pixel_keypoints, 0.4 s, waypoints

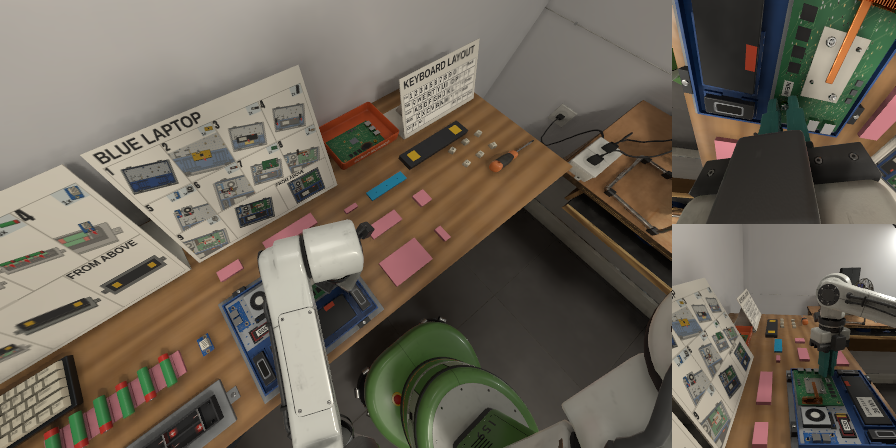R -2 121 520, 0 38 93, -86 -48 20, 12. Base. Head -35 68. Camera 570, 0 -38 -93

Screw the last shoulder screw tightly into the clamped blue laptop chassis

R498560501502579504494574498 B500500500
